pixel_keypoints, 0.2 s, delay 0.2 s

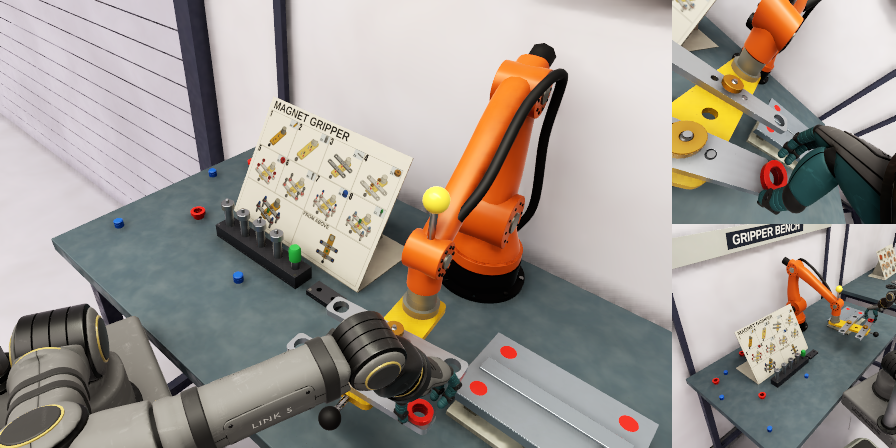R 114 243 710, -1 81 59, 86 -30 42, 44, tips 13 10 104, 18 67 105, 4 68 105. Base. Camera 782, 1 -80 -60

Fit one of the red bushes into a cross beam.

R594676494563784493602750496t500500500i500502500m500501500 B500500500
